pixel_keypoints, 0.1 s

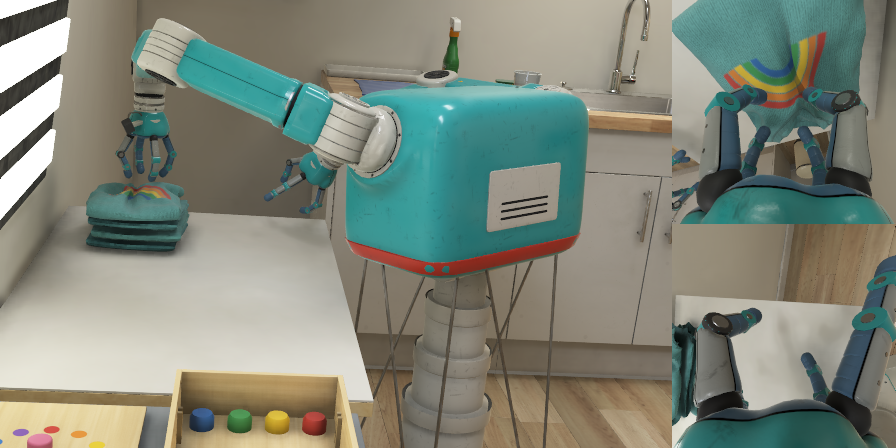R -91 -66 2123, -58 55 60, 53 82 -24, 66, tips 0 -40 123, 96 0 108, 0 39 123, -97 0 108. L -383 -105 1958, -9 96 27, -87 5 -49, 55, tips 0 35 123, 33 0 123, 0 -33 123, -33 0 123. Base. Camera 1343, 8 -96 -28

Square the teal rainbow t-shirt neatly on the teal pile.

R489405500447428500469479500t500501500i500500500m500500500r501500501 L315334501297423503328421501t500495500i496500501m500504501r504500501
